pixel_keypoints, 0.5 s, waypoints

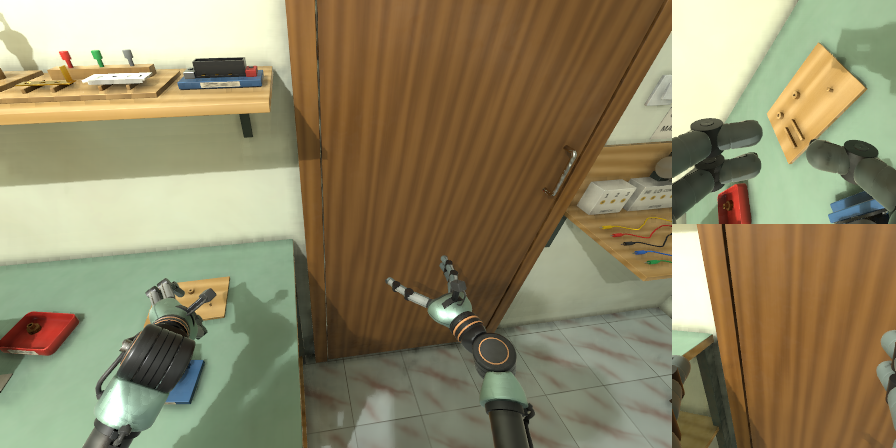R 198 117 723, -36 -53 77, 93 -26 26, 126, tips 0 -75 146, 12 74 147, -12 74 147. L -314 164 625, -33 -6 94, 56 79 25, 27, tips 0 22 129, 12 -21 131, -12 -22 130. Base. Camera 699, 0 -78 -63

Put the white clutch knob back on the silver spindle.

done
